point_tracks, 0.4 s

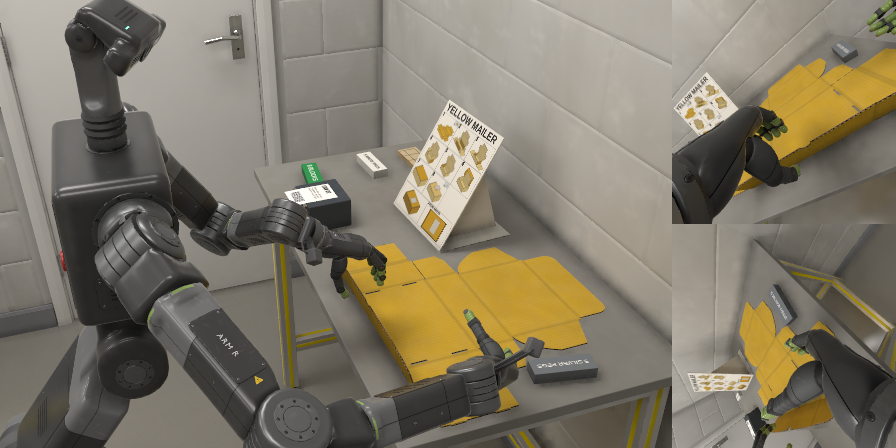R 260 192 1336, -8 -53 85, 62 64 46, 96, tips 15 -12 123, 21 106 124, 4 106 125, -13 107 121, -28 104 102. L 51 122 1547, 23 80 55, -92 36 -15, 57, tips 15 -11 124, 21 -83 125, 4 -83 125, -12 -83 122, -28 -86 109. Base. Camera 1802, -3 -86 -51
0: (505.2, 384.4, 1.235)
1: (468.7, 315.2, 1.310)
2: (504.5, 354.3, 1.363)
3: (0.015, -0.012, 0.123)
4: (0.021, 0.106, 0.124)
5: (0.004, 0.106, 0.125)
6: (-0.013, 0.107, 0.121)
7: (-0.028, 0.104, 0.102)
10: (347.5, 236.3, 1.480)
11: (343.0, 291.7, 1.541)
12: (378.5, 277.1, 1.552)
13: (0.015, -0.011, 0.124)
14: (0.021, -0.083, 0.125)
15: (0.004, -0.083, 0.125)
16: (-0.012, -0.083, 0.122)
17: (-0.028, -0.086, 0.109)
base: (0.000, 0.000, 0.000)

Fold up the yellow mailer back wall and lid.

0: (521.1, 378.6, 1.243)
1: (494.0, 308.3, 1.323)
2: (511.9, 358.9, 1.375)
6: (-0.013, 0.107, 0.122)
7: (-0.028, 0.105, 0.103)
10: (349.1, 246.3, 1.493)
11: (345.3, 300.7, 1.554)
12: (380.4, 285.5, 1.566)
